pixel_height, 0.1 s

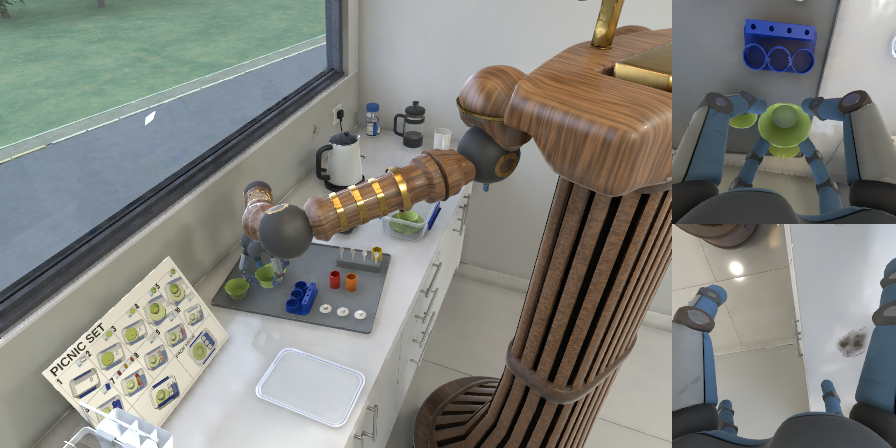R 540 981 1733, -1 100 -2, -18 2 98, 195, tips 0 -110 179, 146 0 158, 0 110 179, -146 0 157. L -229 990 1151, -1 100 0, 58 0 -82, 71, tips 0 47 178, 46 0 178, 0 -44 178, -45 1 178. Base. Camera 1102, -1 57 82, 100 2 0

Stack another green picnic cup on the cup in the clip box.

R473173120t500499500i499500500m500500500r501500501 L275259148500501500485t500493498i488500496m500512497r512500497 B500500500
